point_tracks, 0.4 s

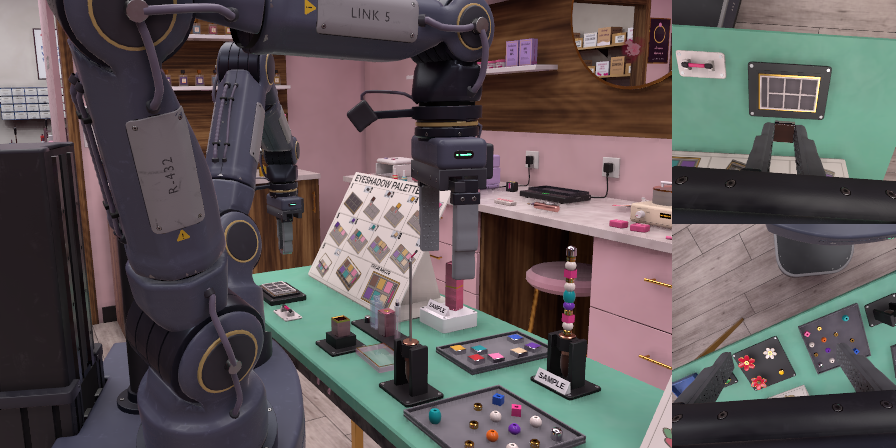R 114 30 659, 2 98 19, -12 -19 97, 110. L -119 52 1474, 3 98 19, -42 -16 89, 21. Base. Camera 451, -2 -98 -19
0: (445.3, 136.0, 0.636)
1: (464.0, 267.0, 0.595)
2: (427.5, 238.2, 0.722)
10: (282.3, 194.6, 1.451)
11: (281.5, 243.5, 1.492)
12: (287.6, 246.9, 1.456)
base: (0.000, 0.000, 0.000)

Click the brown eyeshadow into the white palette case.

0: (445.1, 135.8, 0.636)
1: (463.9, 266.7, 0.596)
2: (427.5, 238.0, 0.723)
10: (275.5, 214.1, 1.494)
11: (275.0, 261.4, 1.532)
12: (280.4, 264.6, 1.501)
